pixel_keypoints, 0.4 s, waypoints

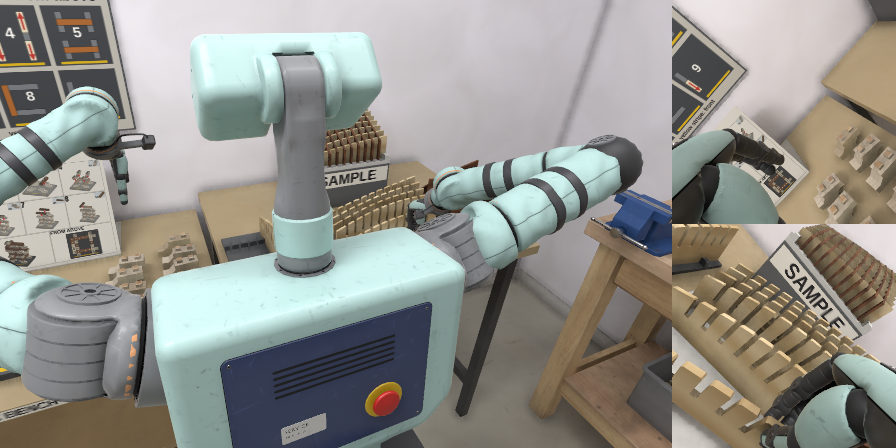R 199 20 1063, -2 82 57, -35 -54 77, 1, tips 12 32 105, 18 46 105, 3 47 106. L -422 -70 840, -4 85 52, 40 49 -77, 81, tips 13 10 103, 18 -89 104, 3 -89 105. Base. Camera 658, 4 -85 -52

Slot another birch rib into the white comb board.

R583449503578514505576509500t501509497i499494498m500497499 L274359500289463500288431500
